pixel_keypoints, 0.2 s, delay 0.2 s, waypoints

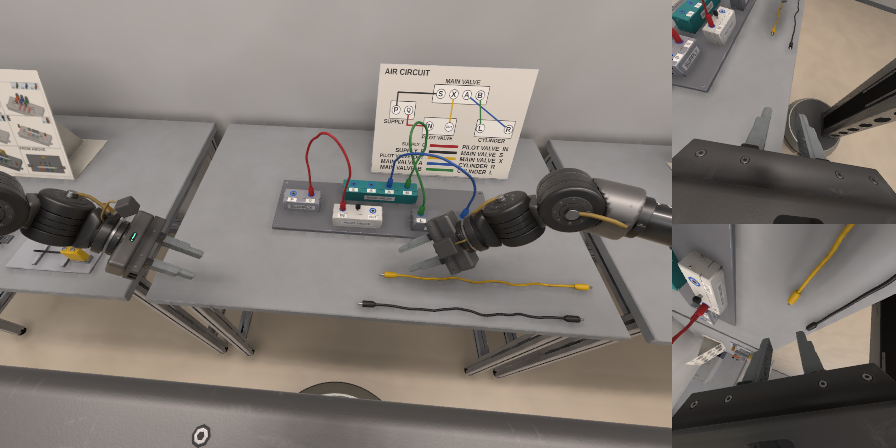R 159 72 621, -68 39 62, 45 89 -7, 35. L -280 77 563, 77 42 48, -7 81 -58, 34. Base. Head 5 54. Camera 656, 0 -58 -81

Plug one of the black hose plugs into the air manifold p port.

R606555454554565484558603446 L287521501 B500500500
